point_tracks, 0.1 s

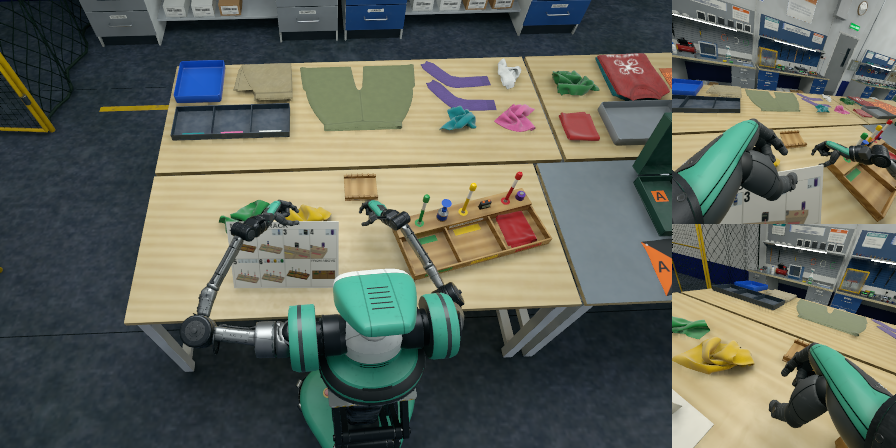R 109 -27 1903, -50 41 76, -18 -91 37, 25, tips 15 20 124, 15 74 125, 7 44 74, -10 40 66, -21 39 60. L -140 -26 1622, 76 25 60, 5 90 -44, 17, tips 15 -25 124, 15 -69 126, 6 -43 74, -10 -41 66, -21 -39 59. Base. Camera 1725, 0 -53 -84
0: (378.2, 203.4, 1.811)
1: (362.6, 221.3, 1.894)
2: (360.5, 211.5, 1.911)
3: (0.015, 0.020, 0.124)
4: (0.015, 0.074, 0.125)
5: (0.007, 0.044, 0.074)
6: (-0.010, 0.040, 0.066)
7: (-0.021, 0.039, 0.060)
10: (265.6, 206.2, 1.551)
11: (294.9, 220.1, 1.614)
12: (294.8, 210.8, 1.630)
13: (0.015, -0.025, 0.124)
14: (0.015, -0.069, 0.126)
15: (0.006, -0.043, 0.074)
16: (-0.010, -0.041, 0.066)
17: (-0.021, -0.039, 0.059)
base: (0.000, 0.000, 0.000)

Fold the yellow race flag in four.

0: (370.8, 201.4, 1.843)
1: (354.9, 217.9, 1.928)
2: (353.1, 208.0, 1.943)
3: (0.015, 0.019, 0.124)
4: (0.015, 0.075, 0.125)
5: (0.007, 0.044, 0.073)
10: (265.5, 206.2, 1.551)
11: (294.8, 220.1, 1.614)
12: (294.7, 210.8, 1.631)
13: (0.015, -0.024, 0.124)
17: (-0.021, -0.040, 0.059)
